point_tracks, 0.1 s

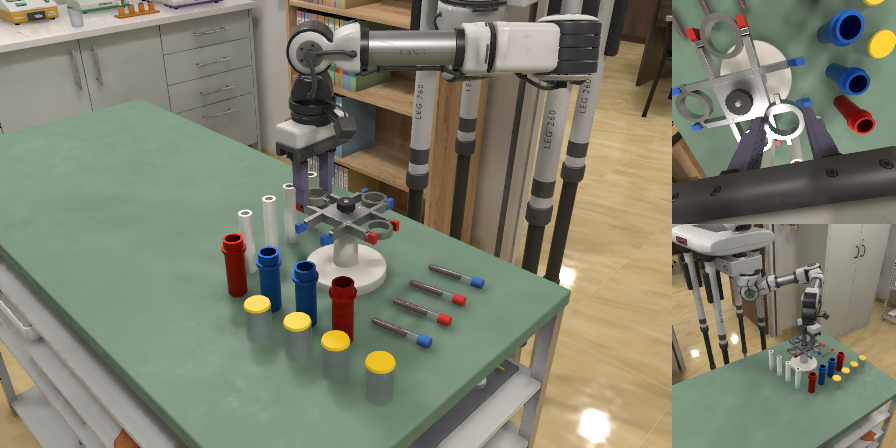R -34 -51 975, 0 87 49, -67 36 -64, 42. Base. Camera 608, 0 -87 -50
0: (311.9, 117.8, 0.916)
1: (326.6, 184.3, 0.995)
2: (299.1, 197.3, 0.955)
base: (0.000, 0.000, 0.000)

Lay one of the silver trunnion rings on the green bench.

0: (306.9, 100.1, 0.963)
1: (320.3, 165.2, 1.041)
2: (296.4, 175.8, 1.005)
